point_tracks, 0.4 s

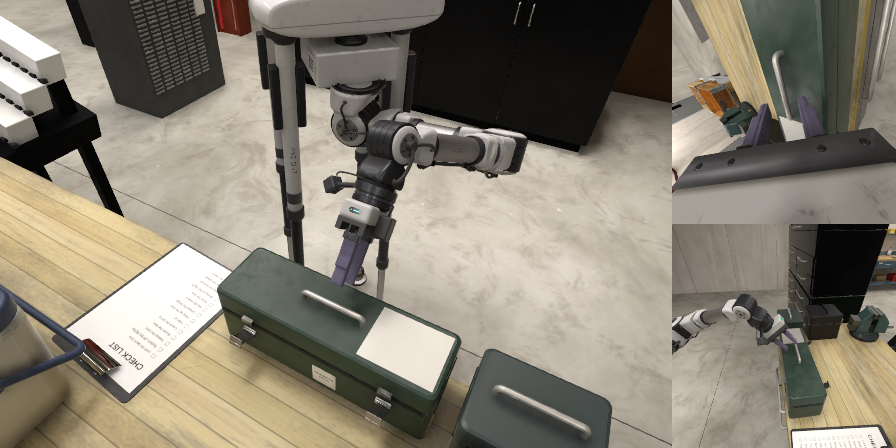R 14 84 678, -33 94 8, 38 6 92, 38. Camera 703, 0 -75 -67
0: (369.3, 204.7, 0.668)
1: (336.8, 276.9, 0.651)
2: (350.0, 274.9, 0.705)

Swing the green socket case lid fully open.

0: (363.6, 211.2, 0.659)
1: (333.8, 285.0, 0.655)
2: (345.9, 280.7, 0.699)
